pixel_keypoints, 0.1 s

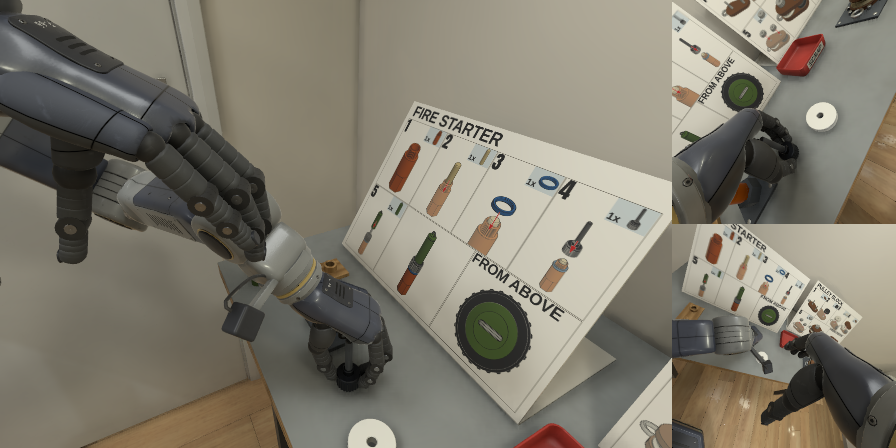R -117 9 256, 1 86 51, 98 -11 17, 96, tips 15 -12 123, 21 106 124, 4 106 125, -13 107 122, -28 104 102. L 16 184 462, 1 86 51, -100 -2 6, 23, tips 15 -27 124, 24 -66 126, 7 -65 125, -10 -41 57, -22 -41 52. Camera 421, -1 -86 -51

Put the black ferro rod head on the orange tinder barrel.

R274231501238532501415503501 L512599487499709487523711489t501484496i499509498m500507497r499499499l500500500
